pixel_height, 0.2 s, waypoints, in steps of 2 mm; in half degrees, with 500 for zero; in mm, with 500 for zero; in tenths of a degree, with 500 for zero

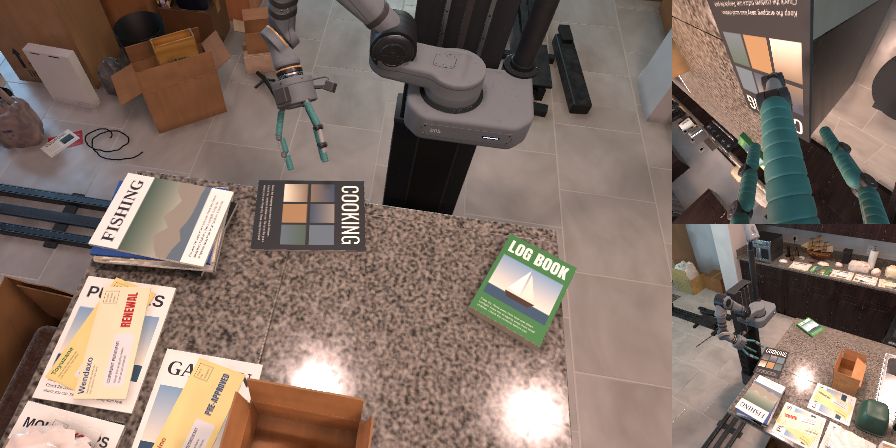R -55 943 793, 25 66 -71, -54 70 47, 98. Base. Camera 1933, 0 84 54, 100 0 0

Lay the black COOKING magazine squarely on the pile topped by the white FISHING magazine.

R312157493487509490500 B500499500
